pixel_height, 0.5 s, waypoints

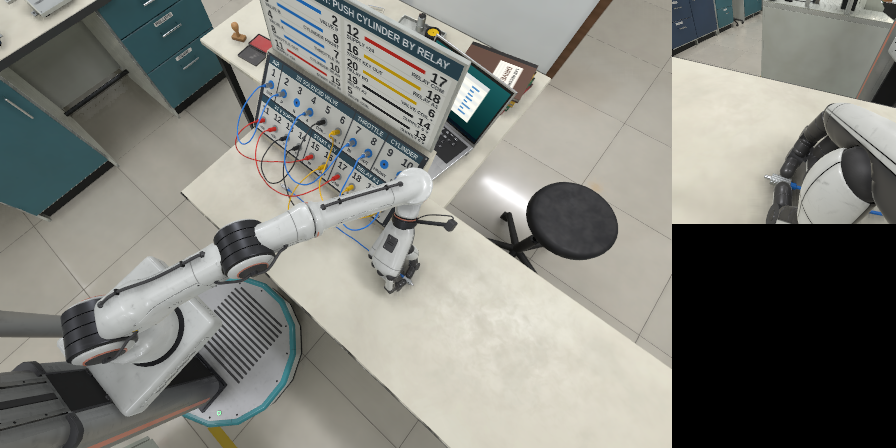R 162 890 161, 34 90 -29, -70 4 -71, 0, tips 25 52 154, 26 80 156, 9 64 90, -14 60 81, -31 59 73. Base. Camera 892, -4 93 36, 100 5 0

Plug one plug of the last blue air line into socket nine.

R406278018500500500500t501505498i501496498m500500499r500501499l500500500 B500500500
